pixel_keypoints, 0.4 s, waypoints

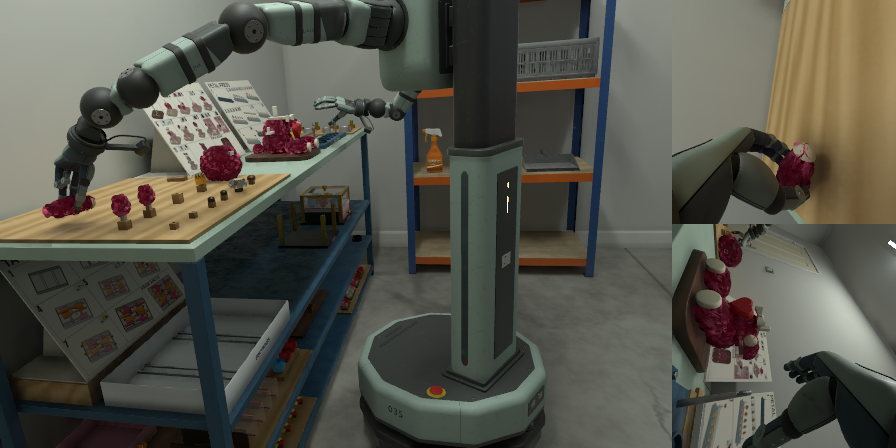R -44 -397 1805, -87 36 34, -48 -44 -76, 81, tips 13 -11 103, 18 89 104, 3 89 105, -11 90 102. L -497 -41 936, -17 99 3, 74 14 -66, 32, tips 13 -16 104, 20 -61 105, 5 -61 105, -8 -35 47. Base. Camera 1026, -7 -96 -28

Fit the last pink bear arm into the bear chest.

R516315500t500500500i500500500m500500500r500500500 L251347502245442508237438498t501482496i499509498m500509497r499499500 B500500500
